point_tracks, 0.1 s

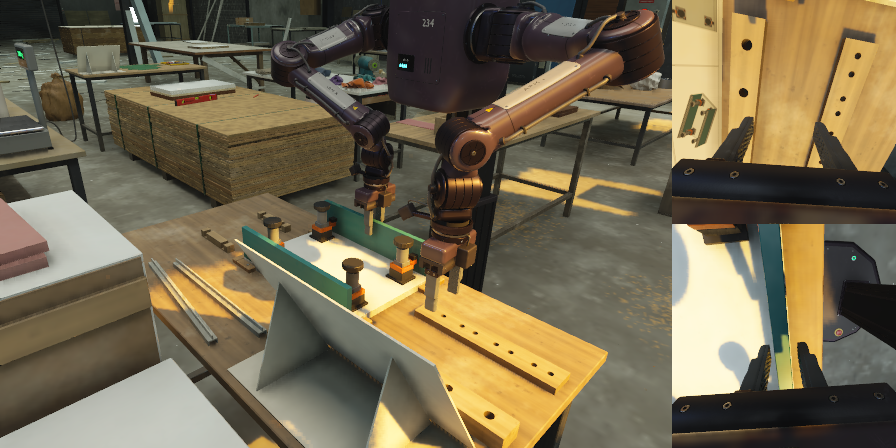R 103 12 1276, -1 91 42, 74 -27 62, 30. L 195 130 856, -1 91 42, 68 -30 67, 68. Base. Camera 625, 1 -91 -42
0: (374.7, 185.8, 1.226)
1: (366.2, 229.8, 1.260)
2: (378.8, 224.7, 1.291)
10: (449.0, 235.1, 0.806)
11: (453.8, 284.7, 0.886)
12: (428.6, 303.9, 0.827)
base: (0.000, 0.000, 0.000)

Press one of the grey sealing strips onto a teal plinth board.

0: (375.0, 181.7, 1.221)
1: (366.5, 226.0, 1.255)
2: (379.1, 221.0, 1.286)
10: (449.2, 234.9, 0.806)
11: (454.0, 284.6, 0.885)
12: (428.8, 303.8, 0.827)
